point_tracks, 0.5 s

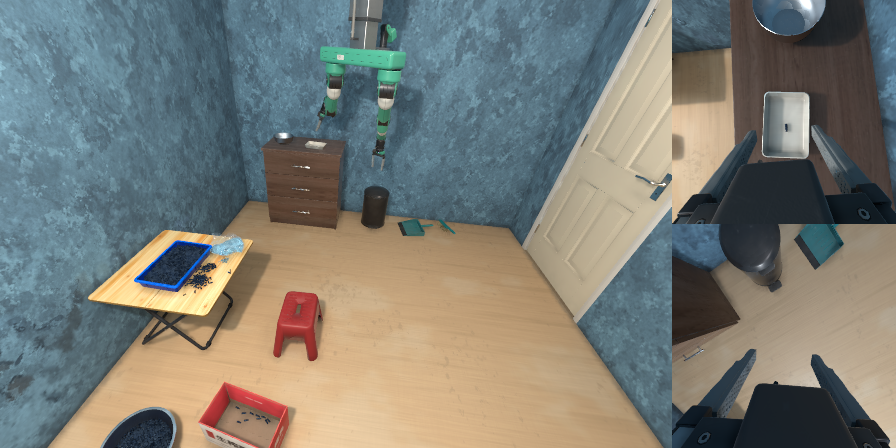R 329 -454 2240, -5 83 56, 74 41 -54, 80. L -157 -819 2401, -39 75 54, 11 -54 83, 80. Base. Camera 1587, 5 -83 -55
0: (378.2, 151.6, 2.173)
1: (371.1, 164.4, 2.267)
2: (381.3, 168.1, 2.213)
10: (321.7, 114.1, 2.337)
11: (317.6, 126.1, 2.443)
12: (315.7, 129.1, 2.360)
base: (0.000, 0.000, 0.000)

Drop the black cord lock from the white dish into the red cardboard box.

0: (377.1, 158.8, 2.205)
1: (370.2, 171.0, 2.299)
2: (380.3, 174.8, 2.245)
10: (321.6, 121.7, 2.370)
11: (317.5, 133.2, 2.477)
12: (315.6, 136.4, 2.394)
